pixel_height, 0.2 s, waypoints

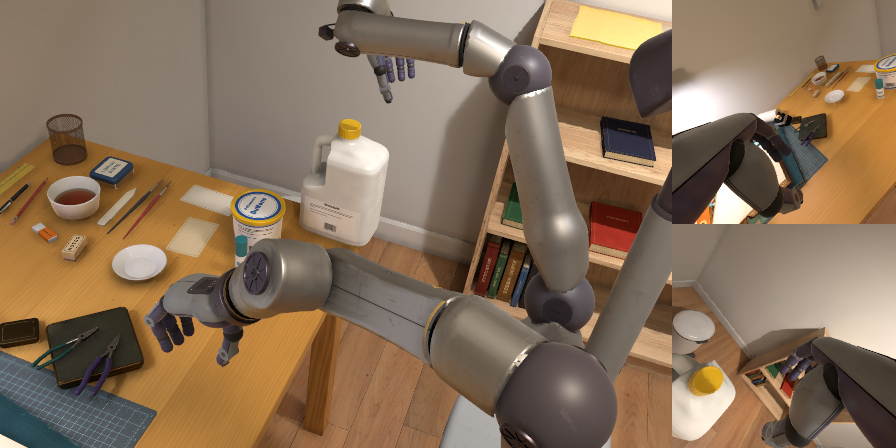R 168 679 1278, 32 94 -8, 25 0 97, 71, tips 16 7 137, 27 95 138, 5 95 138, -16 95 134. L -112 728 630, -6 100 3, 84 7 -53, 49, tips 17 -19 137, 25 -84 139, 6 -84 138, -15 -85 134. Camera 1054, 5 63 77, 100 -8 0

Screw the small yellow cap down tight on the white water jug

R394082379500500500499t500500500i500500500m500500500r500500500 L202342325500500500501t500500500m500500500r500500500
